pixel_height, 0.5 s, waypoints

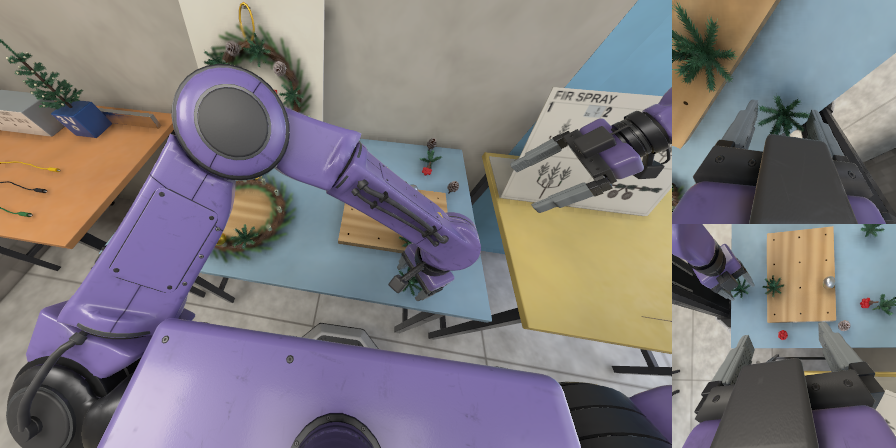R 381 336 293, -57 82 1, 2 0 100, 94. L 184 532 162, 0 100 0, 38 -1 -92, 71. Base. Camera 571, 0 86 52, 100 0 0

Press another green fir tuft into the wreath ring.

R529183235 L418267117501500501492
